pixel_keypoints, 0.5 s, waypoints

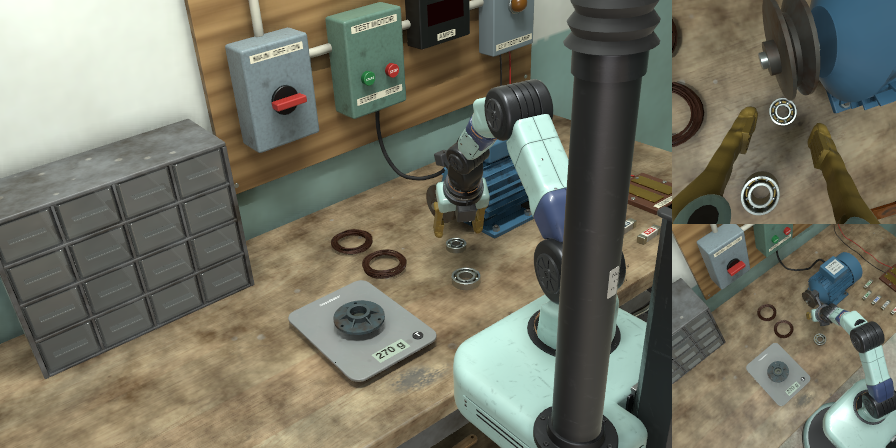R 231 3 1320, 8 52 85, 99 -11 -2, 58. Camera 758, -11 -86 -50

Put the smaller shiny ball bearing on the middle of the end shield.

R623470536
